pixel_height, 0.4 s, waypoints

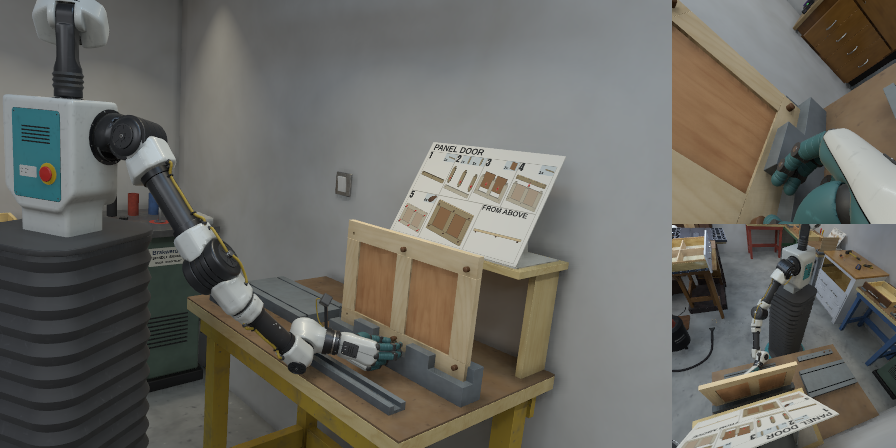R 181 545 1319, 81 12 58, 57 7 -82, 26, tips 15 27 124, 24 68 125, 6 67 126, -10 40 66, -22 39 59. Base. Camera 607, 1 19 98, 100 -8 0

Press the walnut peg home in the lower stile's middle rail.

R394342064500500500501t501500500i500500500m500500500r500500500l501500499 B500500500
